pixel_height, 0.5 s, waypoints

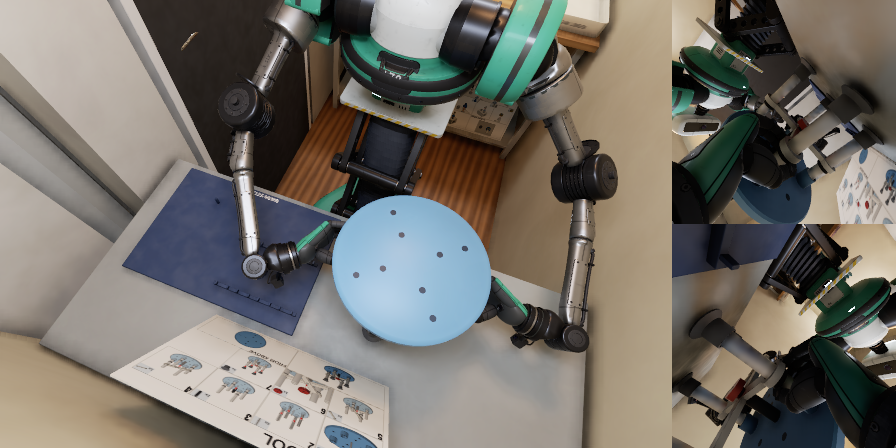R 70 663 269, 96 -1 -29, 29 7 95, 18, tips 13 29 124, 21 64 126, 4 60 123, -12 60 120, -28 62 109. L 241 665 163, -98 -6 -18, 18 -4 -98, 28, tips 16 -28 124, 21 -77 125, 5 -65 126, -13 -66 121, -28 -66 109. Base. Camera 804, 2 89 45, 100 -2 0

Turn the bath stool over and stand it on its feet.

R361252137500500501485t504528489i500485495m500496499r499499500l500498499 L447302135500499500485t496475491i500517497m500509496r500504498l500500500 B500500500
